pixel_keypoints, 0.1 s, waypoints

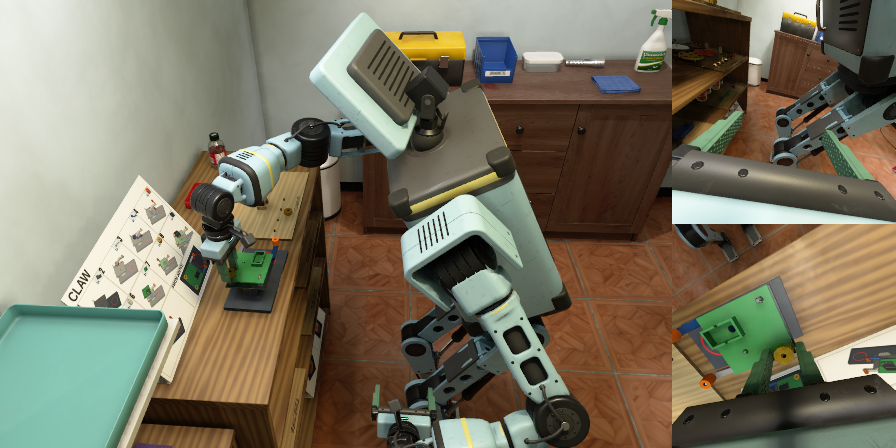R -255 113 1269, 5 77 64, -30 62 -72, 33. L 157 391 1227, 12 -40 91, 99 3 -12, 110. Base. Camera 1839, -4 -77 -63

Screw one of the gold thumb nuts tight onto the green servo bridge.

R384512499391559500396580499 L566808500594752500538746500 B501500500
